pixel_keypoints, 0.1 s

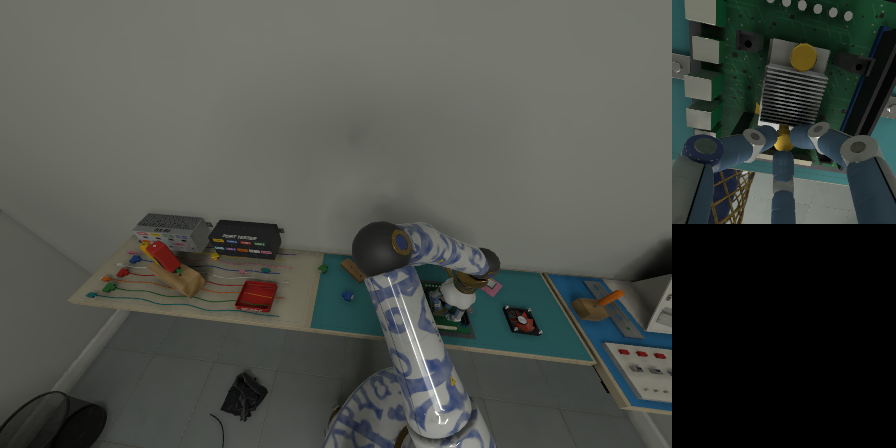R 348 271 716, 0 71 71, 90 31 -30, 13, tips 0 -15 146, 13 7 146, -12 6 145. Base. Head 25 45. Camera 754, 0 -71 -71

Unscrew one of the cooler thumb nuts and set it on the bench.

R622597501604625493611625508t500506498i493494496m507499497 B500500500
